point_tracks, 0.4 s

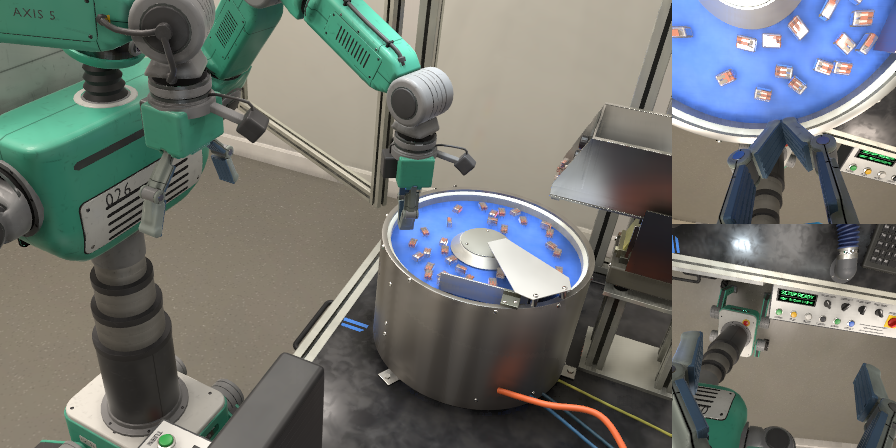R -166 -21 766, -4 83 56, -48 47 -74, 116. L 113 -3 1076, -4 83 55, 7 55 -83, 0. Base. Camera 651, 4 -83 -56
0: (182.0, 108.8, 0.699)
1: (227.1, 179.9, 0.816)
2: (151.3, 233.6, 0.716)
10: (412.2, 155.2, 1.010)
11: (405.8, 224.4, 1.068)
12: (403.8, 217.6, 1.084)
base: (0.000, 0.000, 0.000)

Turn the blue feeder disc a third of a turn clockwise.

0: (182.0, 108.9, 0.699)
1: (227.1, 180.0, 0.816)
2: (151.3, 233.7, 0.716)
10: (411.3, 161.7, 1.015)
11: (405.0, 230.2, 1.073)
12: (403.0, 223.3, 1.090)
